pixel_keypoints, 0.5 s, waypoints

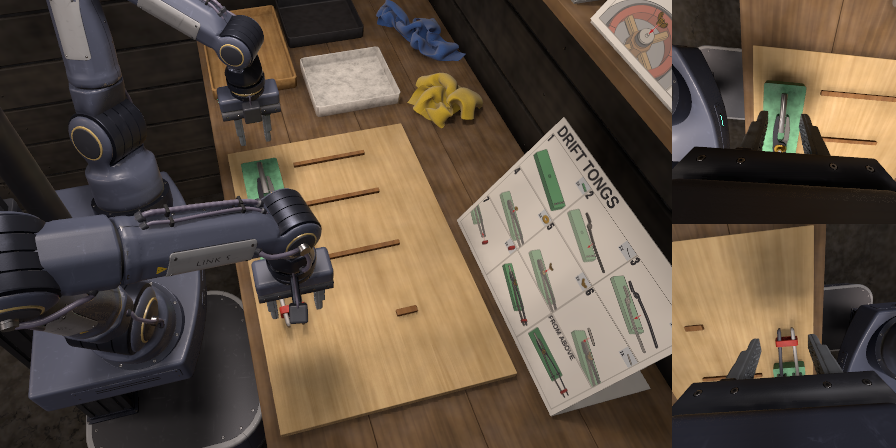R -63 130 860, -1 58 81, -97 19 -15, 60. L -165 -178 1098, -1 58 81, 97 -20 15, 40. Base. Camera 927, 1 -58 -81

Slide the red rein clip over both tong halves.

done
